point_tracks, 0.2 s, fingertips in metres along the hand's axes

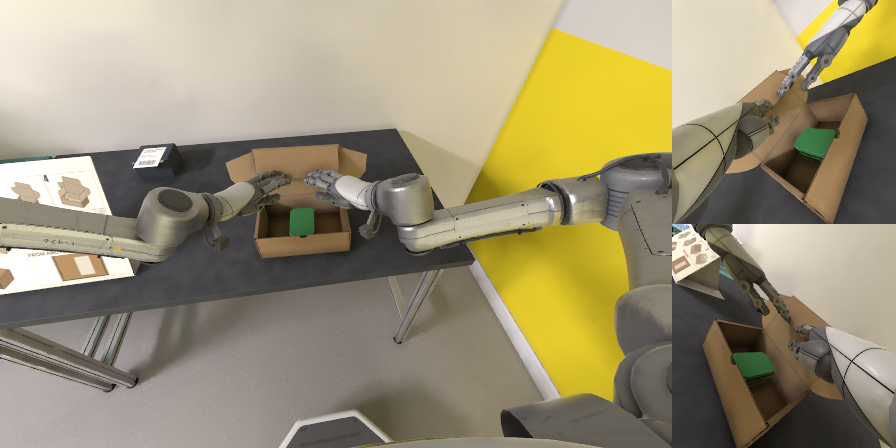R -3 -27 660, -24 44 86, -66 -73 19, 40, tips 30 104 102, 29 155 104, 5 166 110, -19 156 106. L -175 -15 649, 18 40 90, -49 83 -27, 38, tips 31 -105 101, 29 -154 105, 5 -163 114, -19 -158 103. Base. Camera 1453, 0 -67 -75
0: (347.6, 185.0, 0.556)
1: (341.8, 220.9, 0.654)
2: (326.0, 203.5, 0.666)
3 thumb: (0.030, 0.104, 0.102)
4 index: (0.029, 0.155, 0.104)
5 middle: (0.005, 0.166, 0.110)
6 ring: (-0.019, 0.156, 0.106)
10: (238.9, 192.1, 0.541)
11: (256.8, 226.7, 0.641)
12: (270.2, 207.4, 0.657)
13 thumb: (0.031, -0.105, 0.101)
14 index: (0.029, -0.154, 0.105)
15 middle: (0.005, -0.163, 0.114)
16 ring: (-0.019, -0.158, 0.103)
base: (0.000, 0.000, 0.000)

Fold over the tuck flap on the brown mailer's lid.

0: (347.3, 184.8, 0.559)
1: (341.7, 220.8, 0.657)
2: (326.0, 203.5, 0.668)
3 thumb: (0.031, 0.104, 0.101)
5 middle: (0.005, 0.166, 0.109)
6 ring: (-0.020, 0.155, 0.107)
10: (239.2, 191.7, 0.543)
11: (256.9, 226.7, 0.643)
12: (270.4, 207.3, 0.659)
13 thumb: (0.030, -0.105, 0.101)
15 middle: (0.005, -0.166, 0.109)
16 ring: (-0.019, -0.155, 0.107)
